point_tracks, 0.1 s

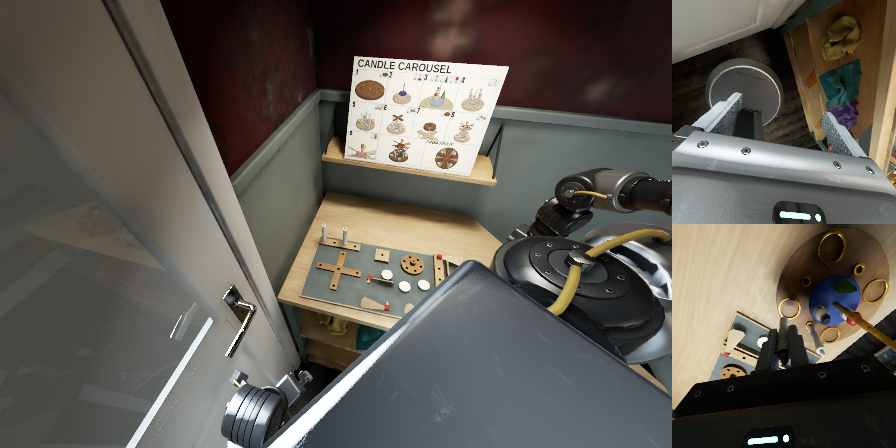R 533 121 717, -1 69 73, 53 62 -58, 14. L -110 407 563, 9 49 87, 72 -64 28, 110. Base. Head -38 47. Camera 748, 0 -69 -73
0: (539.1, 237.6, 0.630)
1: (508.3, 259.4, 0.727)
2: (519.5, 267.7, 0.707)
10: (271.1, 405.6, 0.459)
11: (308.6, 374.4, 0.581)
12: (265.5, 421.1, 0.545)
base: (0.000, 0.000, 0.000)
head: (-0.664, 0.814)

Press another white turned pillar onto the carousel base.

0: (561.6, 243.6, 0.620)
1: (529.8, 266.6, 0.713)
2: (536.8, 271.6, 0.701)
